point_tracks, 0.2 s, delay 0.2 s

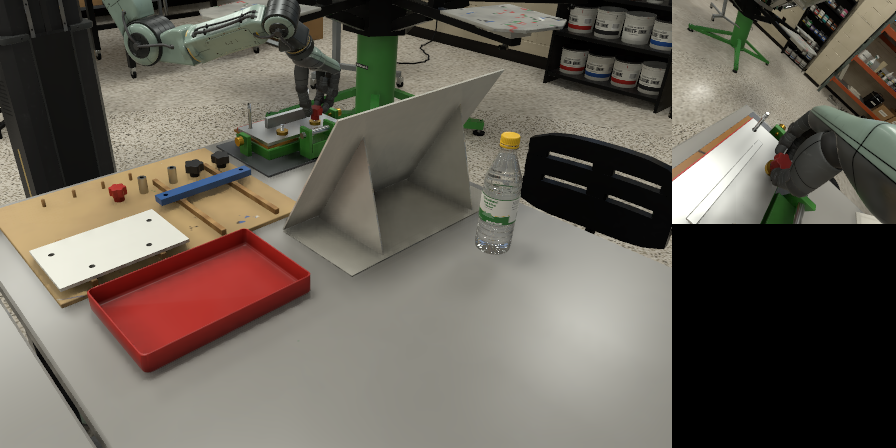R -51 -282 1457, -1 86 50, 64 -38 67, 22, tips 20 36 148, 30 76 149, 8 78 150, -13 52 67. Base. Camera 1502, 1 -86 -51
0: (313.5, 56.2, 1.397)
1: (307.9, 108.3, 1.443)
2: (319.5, 103.9, 1.471)
3: (0.020, 0.036, 0.148)
4: (0.030, 0.076, 0.149)
5: (0.008, 0.078, 0.150)
6: (-0.013, 0.052, 0.067)
base: (0.000, 0.000, 0.000)

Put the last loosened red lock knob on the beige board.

0: (314.0, 53.0, 1.393)
1: (310.3, 104.6, 1.444)
2: (317.7, 101.7, 1.463)
3: (0.020, 0.048, 0.145)
4: (0.029, 0.071, 0.148)
5: (0.008, 0.072, 0.147)
